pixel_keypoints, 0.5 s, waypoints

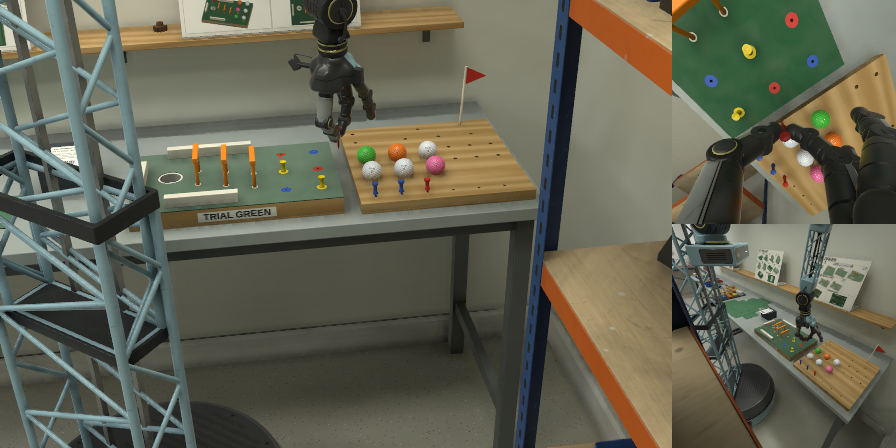R 3 -201 1794, 5 81 59, 49 -54 69, 2, tips 0 -14 176, 30 95 176, 0 12 178, -30 95 176. Base. Camera 832, -3 -87 -50

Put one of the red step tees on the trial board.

R478297514478374515482369513t500508497i500500500m500486494r500500500 B500500500
